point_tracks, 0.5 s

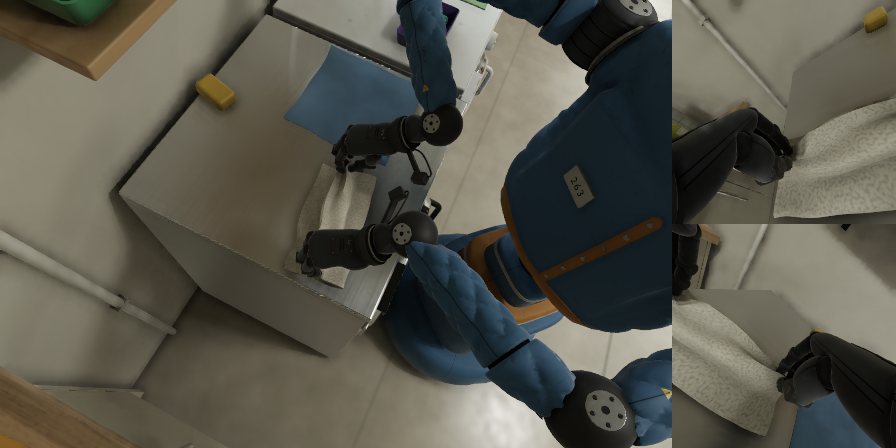R 32 -117 842, -21 35 91, -95 -31 -10, 0, tips 17 46 120, 25 63 125, 6 60 124, -13 55 121. L -30 64 759, -22 38 90, 98 10 20, 0, tips 16 -42 121, 25 -58 125, 6 -58 125, -13 -51 121. Camera 1618, 9 -39 -92
0: (367.1, 134.9, 0.732)
1: (355.1, 168.1, 0.843)
2: (346.0, 165.0, 0.840)
3: (0.017, 0.046, 0.120)
4: (0.025, 0.063, 0.125)
5: (0.006, 0.060, 0.124)
6: (-0.013, 0.055, 0.121)
10: (332.7, 234.2, 0.651)
11: (324.1, 257.3, 0.761)
12: (313.6, 256.4, 0.757)
13: (0.016, -0.042, 0.121)
14: (0.025, -0.058, 0.125)
15: (0.006, -0.058, 0.125)
16: (-0.013, -0.051, 0.121)

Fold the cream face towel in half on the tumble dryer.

0: (365.4, 134.9, 0.736)
1: (353.2, 167.9, 0.846)
2: (344.2, 164.7, 0.844)
3: (0.020, 0.060, 0.114)
4: (0.023, 0.045, 0.119)
5: (0.006, 0.054, 0.121)
6: (-0.013, 0.056, 0.121)
10: (330.0, 235.1, 0.655)
11: (321.6, 258.1, 0.765)
12: (311.1, 257.2, 0.761)
13: (0.019, -0.059, 0.114)
14: (0.024, -0.044, 0.120)
15: (0.006, -0.051, 0.122)
16: (-0.013, -0.054, 0.121)
